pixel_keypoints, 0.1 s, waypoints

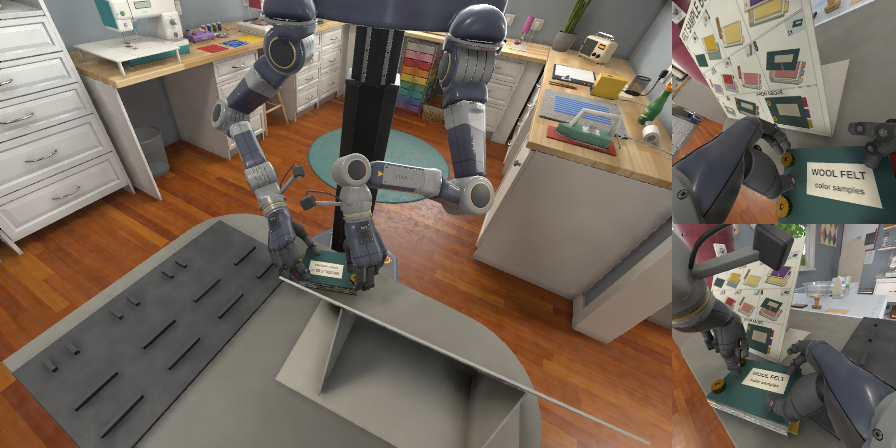R -58 84 717, 62 71 34, -13 52 -84, 60, tips 22 21 124, 21 114 119, 4 79 125, -13 115 117, -29 112 97. L 43 118 686, -7 72 69, -36 -66 66, 34, tips 15 -23 124, 24 -71 125, 6 -71 125, -10 -40 66, -21 -39 59. Base. Camera 597, 7 -72 -69

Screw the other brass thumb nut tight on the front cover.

R440501505478536510471572503t496497501i500500500m498498501r500500500l500500500 L525522500512561503523592497t500501500i500501500m500500500r500500500l501500500 B500500500
